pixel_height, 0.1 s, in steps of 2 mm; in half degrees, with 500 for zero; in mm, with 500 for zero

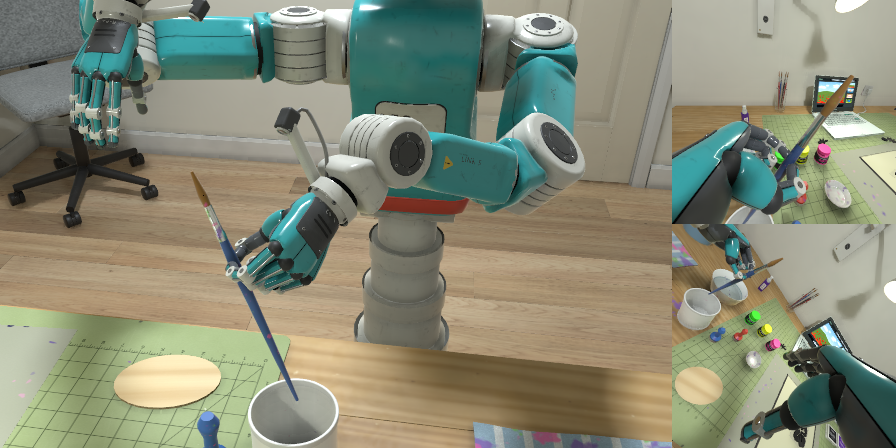R -199 259 610, 0 100 0, -16 0 -99, 63, tips 10 -8 81, 14 69 82, 3 70 83, -8 70 80, -19 69 68. L -85 315 447, -86 51 -1, -2 0 100, 2, tips 10 -19 72, 12 -35 73, 4 -29 46, -7 -26 41, -14 -26 37. Camera 1307, 0 52 85, 100 0 0

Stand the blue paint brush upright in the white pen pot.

R125121524500500500500 L227278491500500500498t501498499i500502499m500500500r500500500l500500500
